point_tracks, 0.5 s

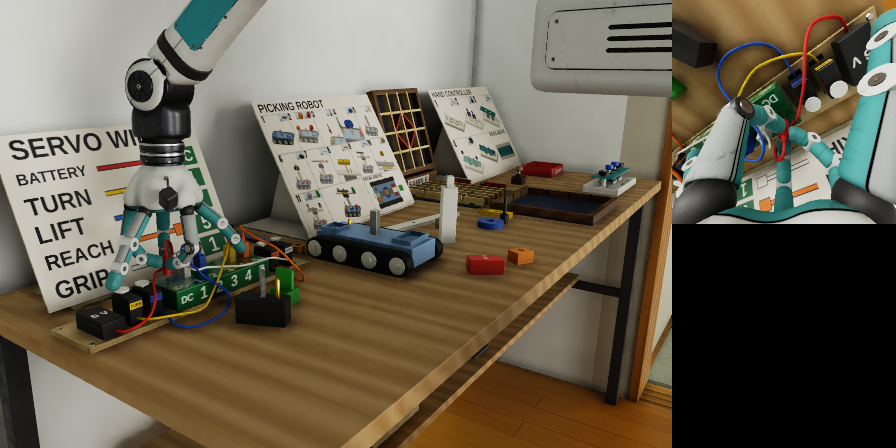R -241 62 860, -3 97 22, -82 -15 56, 7, tips 0 -11 132, 112 -36 130, 7 9 131, -7 9 132, -111 -36 129. Base. Camera 342, 0 -97 -26
0: (162.6, 183.3, 0.834)
1: (171.8, 268.6, 0.853)
2: (159.5, 265.0, 0.868)
3: (0.000, -0.011, 0.132)
4: (0.112, -0.036, 0.130)
5: (0.007, 0.009, 0.131)
6: (-0.007, 0.009, 0.132)
7: (-0.111, -0.036, 0.129)
base: (0.000, 0.000, 0.000)

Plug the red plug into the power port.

0: (163.8, 189.7, 0.836)
1: (171.4, 274.1, 0.857)
2: (162.2, 271.4, 0.868)
3: (0.000, 0.004, 0.118)
4: (0.112, -0.036, 0.129)
5: (-0.002, -0.003, 0.120)
6: (0.002, -0.004, 0.120)
7: (-0.111, -0.036, 0.130)
